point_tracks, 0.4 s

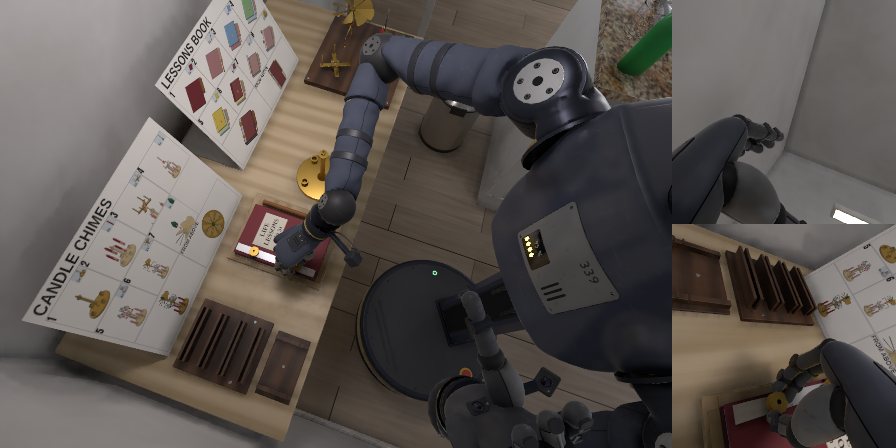R -93 95 864, -6 36 93, -87 44 -22, 14, tips 14 32 124, 23 63 125, 6 60 125, -10 43 56, -22 42 51. L 127 94 270, -26 -87 -43, -15 -40 90, 96, tips 15 12 123, 21 -106 124, 4 -106 125, -13 -107 122, -28 -104 102. Camera 898, 6 -37 -93
0: (293.0, 248.3, 0.753)
1: (302.0, 260.3, 0.868)
2: (288.8, 267.1, 0.861)
3: (0.014, 0.032, 0.124)
4: (0.023, 0.063, 0.125)
5: (0.006, 0.060, 0.125)
6: (-0.010, 0.043, 0.056)
7: (-0.022, 0.042, 0.051)
10: (517.5, 450.3, 0.321)
11: (470.8, 303.8, 0.322)
12: (565.9, 421.4, 0.217)
13: (0.015, 0.012, 0.123)
14: (0.021, -0.106, 0.124)
15: (0.004, -0.106, 0.125)
16: (-0.013, -0.107, 0.122)
17: (-0.028, -0.104, 0.102)

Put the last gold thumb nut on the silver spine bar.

0: (293.0, 248.4, 0.754)
1: (299.7, 263.2, 0.866)
2: (291.2, 264.3, 0.864)
3: (0.015, 0.045, 0.120)
4: (0.022, 0.056, 0.123)
5: (0.006, 0.054, 0.122)
7: (-0.021, 0.041, 0.051)
10: (517.7, 450.1, 0.321)
11: (471.2, 303.7, 0.322)
12: (566.3, 421.2, 0.217)
